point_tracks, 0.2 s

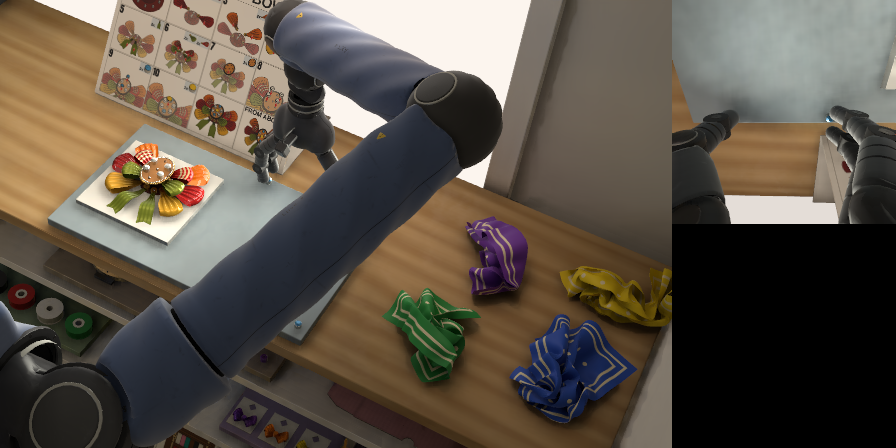R -61 -68 1922, -6 69 72, -84 -42 33, 120, tips 0 -72 177, 15 70 178, -15 71 178. Camera 1416, 8 -68 -73
0: (303.3, 133.4, 1.836)
1: (334.0, 200.8, 1.899)
2: (268.0, 168.4, 1.946)
3: (0.000, -0.072, 0.177)
4: (0.015, 0.070, 0.178)
5: (-0.015, 0.071, 0.178)

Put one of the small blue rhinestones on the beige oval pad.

0: (304.0, 135.1, 1.840)
1: (334.5, 202.4, 1.903)
2: (268.6, 170.1, 1.949)
4: (0.015, 0.071, 0.178)
5: (-0.015, 0.070, 0.178)
